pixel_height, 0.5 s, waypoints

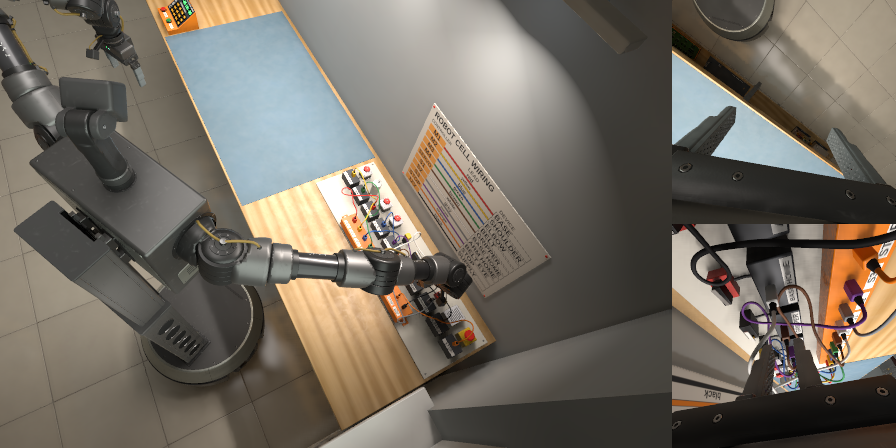R 421 1242 472, -26 81 52, -89 0 -45, 24. L -547 977 982, 0 100 0, -81 0 59, 110. Base. Camera 1360, 10 89 44, 99 -11 0

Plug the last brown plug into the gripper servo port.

R423272185494531498557 L127072383 B500500500
